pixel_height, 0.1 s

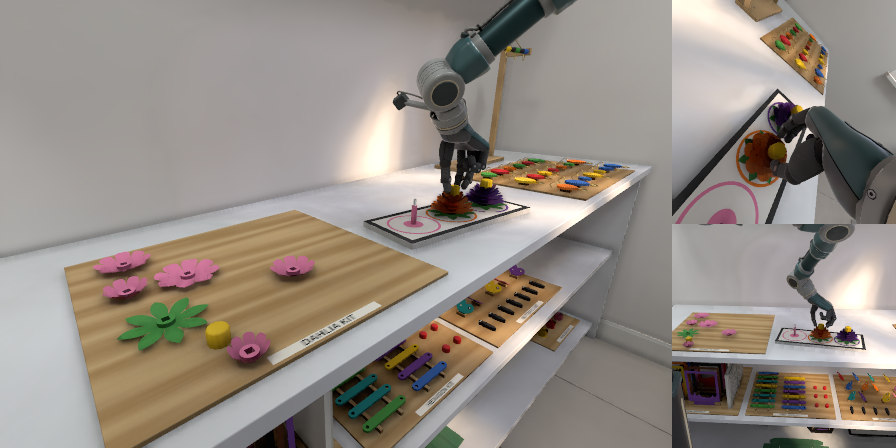R 250 180 723, 0 100 0, 77 0 64, 35, tips 15 21 124, 24 71 126, 7 72 125, -10 40 66, -21 39 59. Base. Camera 261, -1 35 94, 100 2 0

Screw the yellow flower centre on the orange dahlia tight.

R454183081501481500501t500499500i500500500m500500500r500499500l500500500 B500500500
